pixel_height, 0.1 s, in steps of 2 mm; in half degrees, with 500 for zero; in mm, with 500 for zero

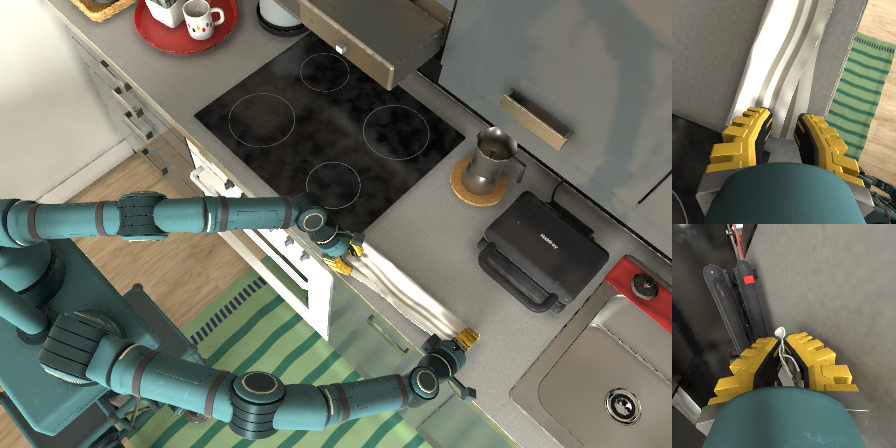R 339 1294 367, 68 38 63, -27 92 -27, 0. L 77 1305 560, 51 83 -21, -52 11 -84, 27. Camera 2226, 3 89 45, 100 -3 0

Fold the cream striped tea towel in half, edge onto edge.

L349258460500500500498
